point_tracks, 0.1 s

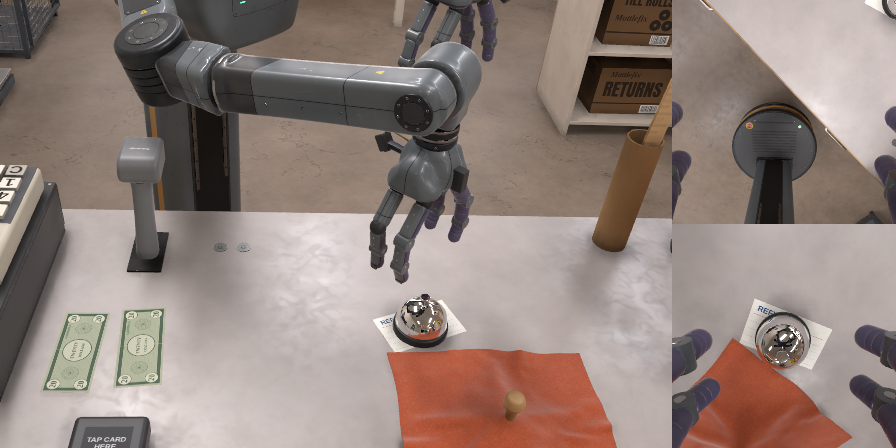R 119 30 1088, -6 79 61, 67 -42 62, 110, tips 22 -65 176, 22 64 176, -22 65 176, -22 -64 176. L 181 -261 1207, -6 79 61, -67 42 -62, 151, tips 22 88 176, 22 -88 176, -22 -88 176, -22 88 176. Camera 825, 6 -79 -61
0: (427.5, 175.6, 1.016)
1: (388.9, 264.0, 1.048)
2: (441.9, 225.2, 1.128)
3: (0.022, -0.065, 0.176)
4: (0.022, 0.064, 0.176)
5: (-0.022, 0.065, 0.176)
6: (-0.022, -0.064, 0.176)
10: (458.3, -10.6, 1.134)
11: (414.8, 78.0, 1.154)
12: (475.6, 47.6, 1.260)
13: (0.022, 0.088, 0.176)
14: (0.022, -0.088, 0.176)
15: (-0.022, -0.088, 0.176)
16: (-0.022, 0.088, 0.176)

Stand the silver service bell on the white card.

done
